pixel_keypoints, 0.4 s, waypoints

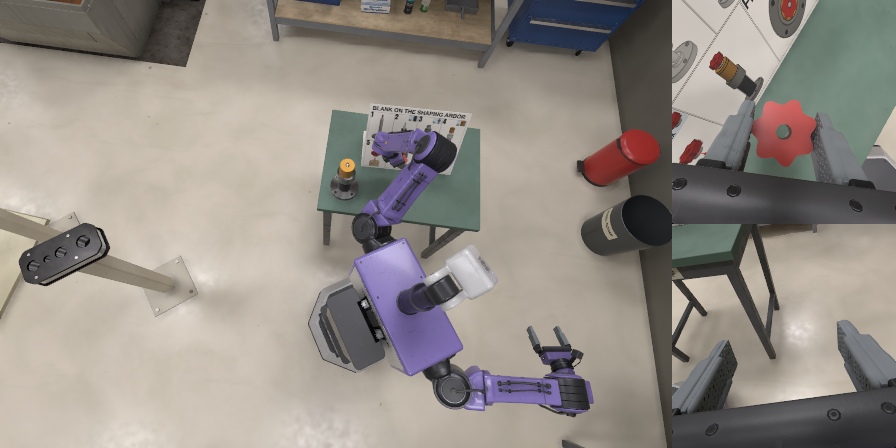R 790 405 1301, -1 -71 71, 100 1 3, 94. L 272 -263 1419, 47 13 87, 27 92 -28, 53. Base. Camera 1448, 3 -30 -95

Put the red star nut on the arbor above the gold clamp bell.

R720704500 L518387442533409449527390446 B500500500
